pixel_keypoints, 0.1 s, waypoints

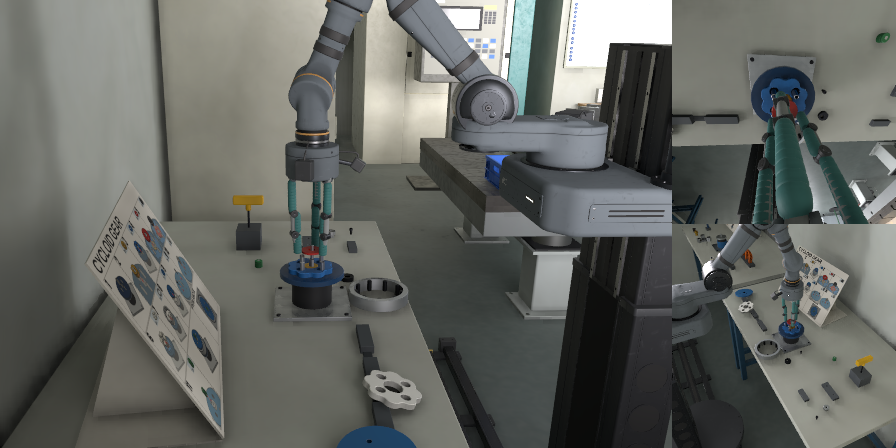R -47 41 1220, -1 95 30, -75 -21 63, 41. Base. Camera 532, 2 -95 -30

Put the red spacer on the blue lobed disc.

R475445502486538503465528500 B500501500
